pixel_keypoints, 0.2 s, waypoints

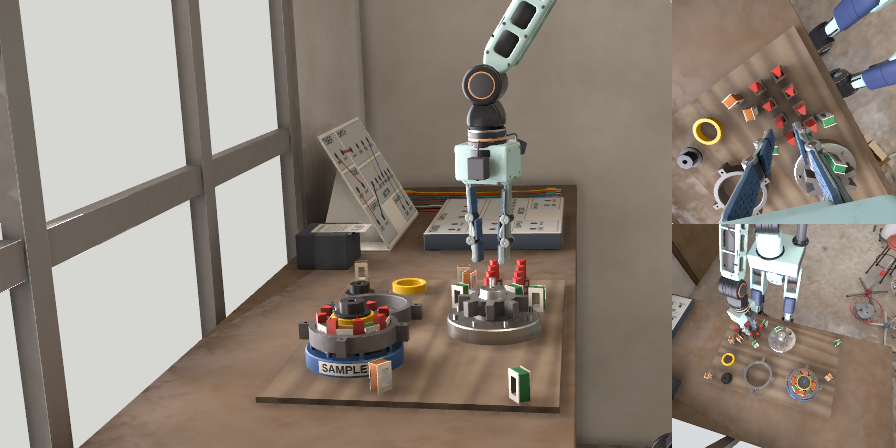R 263 44 1660, 6 98 20, 85 5 -53, 34. Base. Camera 495, -6 -98 -20

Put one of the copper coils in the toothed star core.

R635426537623525533653526540 B500500500
